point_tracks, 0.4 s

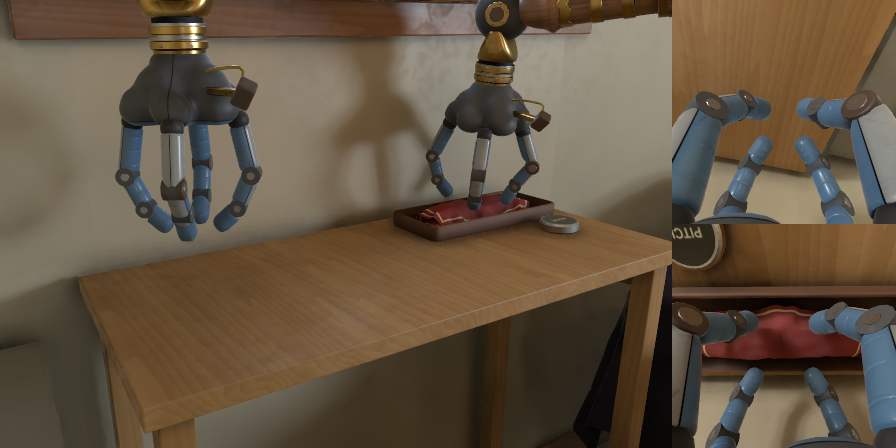R 236 -57 1010, -5 92 39, -96 -15 22, 77, tips 0 -49 179, 48 0 179, 0 47 179, -48 0 179. L -163 -9 684, 1 96 30, 1 30 -96, 45, tips 0 32 179, 32 0 179, 0 -32 179, -32 0 179. Base. Camera 1059, -1 -96 -29
0: (485.9, 119.0, 0.963)
1: (504.8, 193.2, 0.999)
2: (446.4, 185.5, 1.021)
3: (0.000, -0.049, 0.179)
4: (0.048, 0.000, 0.179)
5: (0.000, 0.047, 0.179)
6: (-0.048, 0.000, 0.179)
10: (183.6, 109.1, 0.649)
11: (185.9, 223.9, 0.653)
12: (198.3, 207.8, 0.715)
13: (0.000, 0.032, 0.179)
14: (0.032, 0.000, 0.179)
15: (0.000, -0.032, 0.179)
16: (-0.032, 0.000, 0.179)
base: (0.000, 0.000, 0.000)

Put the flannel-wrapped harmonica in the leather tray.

0: (502.8, 87.6, 0.911)
1: (526.5, 167.1, 0.941)
2: (461.8, 161.6, 0.964)
4: (0.049, 0.000, 0.179)
5: (0.000, 0.049, 0.179)
6: (-0.049, 0.000, 0.179)
10: (183.6, 109.0, 0.649)
11: (185.9, 223.8, 0.653)
12: (198.3, 207.7, 0.715)
16: (-0.032, 0.000, 0.178)
